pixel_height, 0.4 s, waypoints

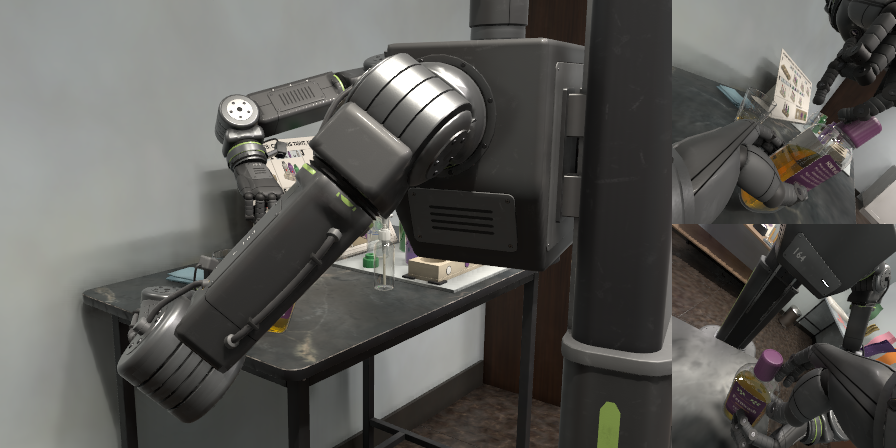R -107 240 1068, -3 100 -4, 51 -2 -86, 27, tips 13 19 105, 21 58 105, 5 60 105, -8 34 55, -18 33 50. L -109 334 1060, 90 23 37, 37 4 -93, 38, tips 14 -10 105, 18 -60 104, 3 -62 105, -11 -63 102, -22 -62 91. Base. Camera 397, 0 20 98, 100 1 0

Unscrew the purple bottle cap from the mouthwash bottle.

R269236156501500499524t500491500i500518500m500509500r500500500l500500499 L266296061499500499484t503451478i499519495m501515495r501507499l499506500 B500500500
